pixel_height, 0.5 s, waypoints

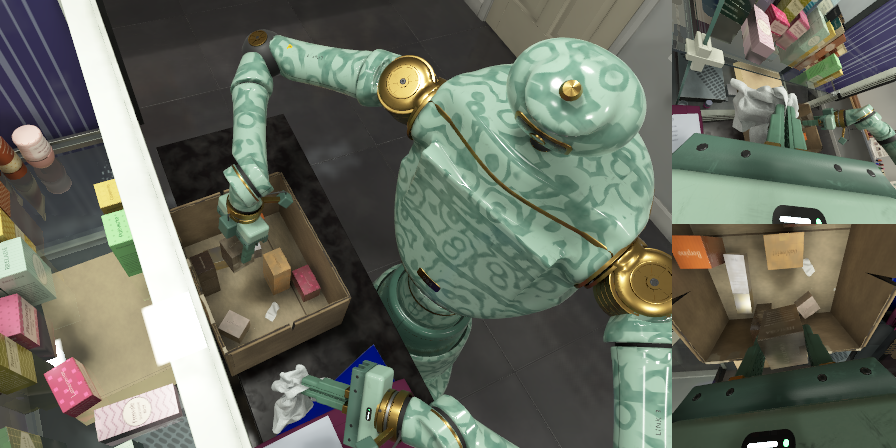R -101 925 465, -13 98 -14, 62 -3 -79, 49. L 48 759 152, -84 41 34, 5 -57 82, 3. Base. Camera 1171, 10 86 50, 99 -11 0

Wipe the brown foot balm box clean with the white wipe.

R256279336457497496489 L310386412500500500503 B500500500
